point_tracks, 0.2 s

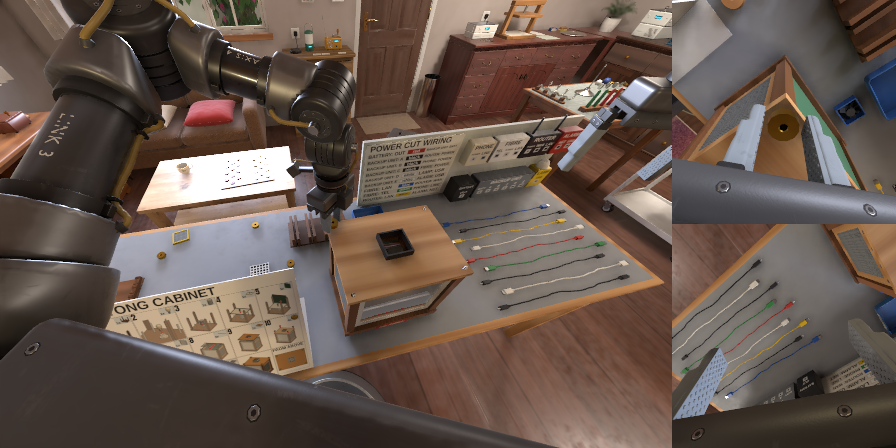R 449 -94 369, 0 64 77, -98 -16 13, 110. L -9 -6 548, 0 64 77, 58 -63 53, 35. Base. Head 12 50. Camera 1454, 0 -64 -77
0: (698.3, 84.3, 0.277)
1: (653.7, 170.7, 0.360)
2: (563.7, 160.8, 0.378)
10: (330.5, 182.3, 0.456)
11: (337.6, 213.9, 0.562)
12: (324.5, 227.8, 0.534)
base: (0.000, 0.000, 0.000)
head: (0.207, 0.874)

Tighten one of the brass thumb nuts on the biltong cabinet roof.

0: (698.2, 84.0, 0.277)
1: (653.6, 170.5, 0.360)
2: (563.6, 160.7, 0.377)
10: (330.4, 182.7, 0.456)
11: (332.6, 212.9, 0.565)
12: (329.7, 229.7, 0.531)
